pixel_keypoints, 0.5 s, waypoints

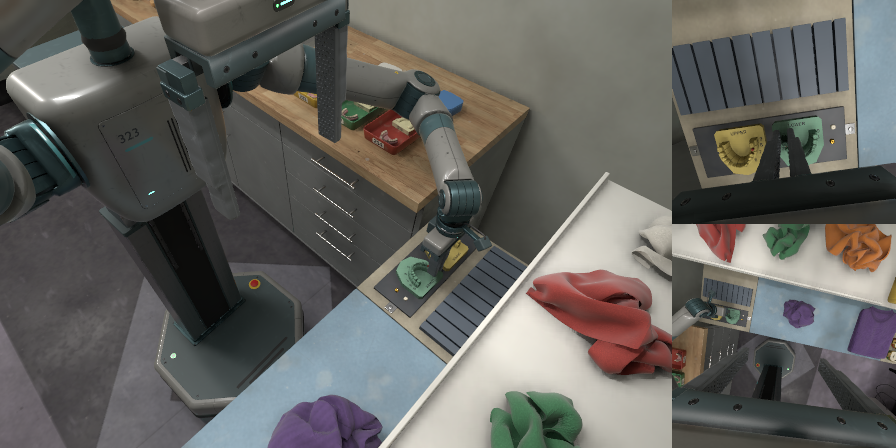R -52 -60 389, 0 63 77, -65 59 -48, 128. L 250 111 1022, 0 63 78, -71 55 -45, 13. Base. Camera 914, 0 -63 -77

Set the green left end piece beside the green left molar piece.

R430224500496353500386472500 L607526512594573512599563509 B500500500
